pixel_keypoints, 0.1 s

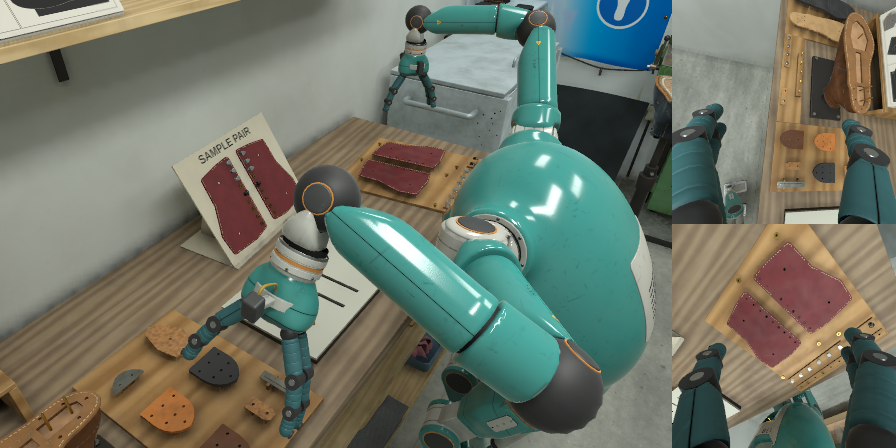R 216 -354 1473, -3 83 55, 94 -17 30, 126, tips 0 -75 146, 12 74 147, -12 74 147. L -108 182 572, -42 89 16, -84 -45 31, 126, tips 0 75 145, 12 -74 147, -12 -74 147. Base. Camera 1611, 0 -81 -58

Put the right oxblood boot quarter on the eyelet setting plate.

R576267518553334510590320526i500500500 L447599500 B500500500
